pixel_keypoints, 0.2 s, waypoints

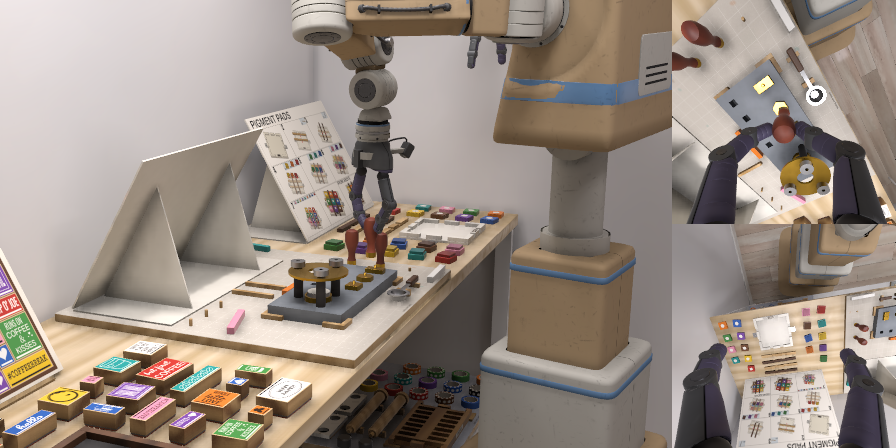R 316 -344 2045, -1 97 23, -56 19 -81, 126, tips 0 -74 146, 0 74 147. L 62 -2 1718, -1 97 24, 59 20 -78, 21, tips 0 19 145, 0 -19 146. Base. Camera 540, 1 -97 -23

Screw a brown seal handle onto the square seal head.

R651167500663251500634257500 L524399479529503484517500475t500486494i500522491 B500500500
